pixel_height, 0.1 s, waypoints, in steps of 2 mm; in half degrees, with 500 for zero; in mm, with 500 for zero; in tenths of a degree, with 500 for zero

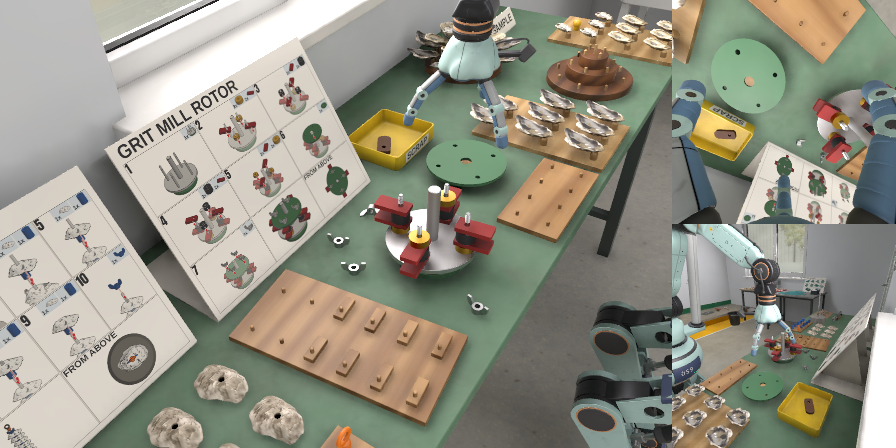R 187 541 898, 0 100 -1, -51 -1 -86, 142, tips 0 -94 139, 81 47 140, -81 47 139. Base. Camera 1441, -4 65 76, 100 6 0

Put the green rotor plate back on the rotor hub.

R468129421501496500500t500499499i502501499m498501499 B500499500
